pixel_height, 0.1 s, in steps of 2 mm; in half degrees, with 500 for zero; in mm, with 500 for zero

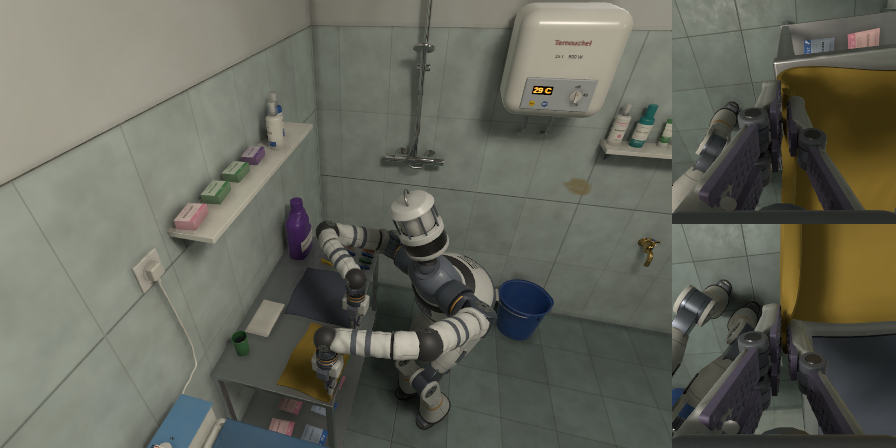R 39 1103 897, 0 100 0, -93 0 37, 4. L -53 1103 667, 1 100 1, -93 0 38, 4. Camera 1895, -2 59 81, 100 3 0

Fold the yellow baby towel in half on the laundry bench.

R343323391500500501500 L316382391502500507496
